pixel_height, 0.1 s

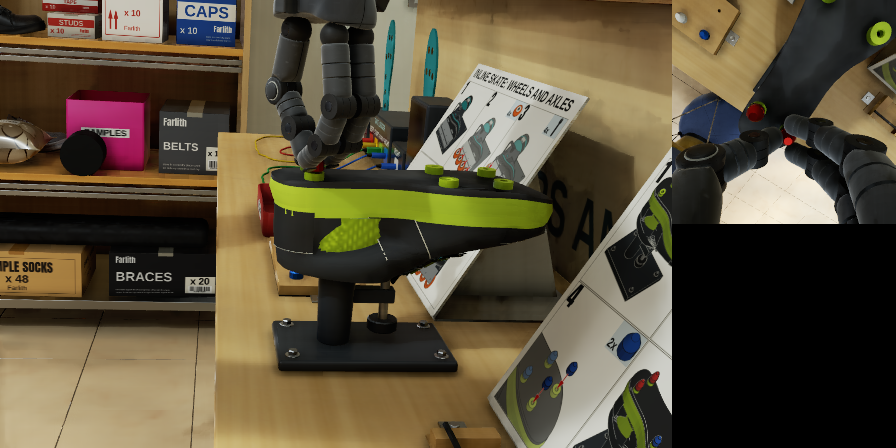R -12 143 815, 0 100 0, 65 0 -76, 1, tips 0 -13 176, 15 9 177, -15 12 178. Base. Camera 359, 2 26 97, 100 -7 0

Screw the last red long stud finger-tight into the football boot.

R315145216499541500499t500505498i500497499m500496499 B500500500
